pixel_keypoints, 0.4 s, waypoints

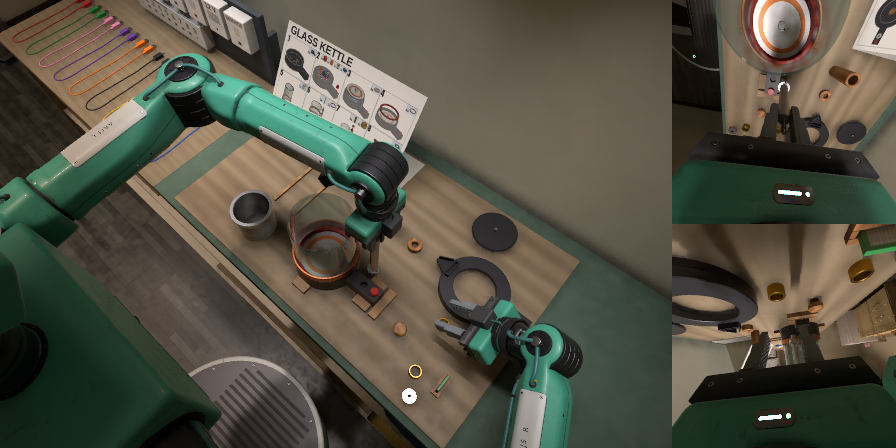R 222 180 841, -54 -9 84, -66 67 -35, 43. L 73 31 807, 6 51 86, 65 -67 35, 17. Base. Camera 916, -6 -51 -86

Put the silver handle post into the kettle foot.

R664662500 L528488493531532490524543498 B500500500
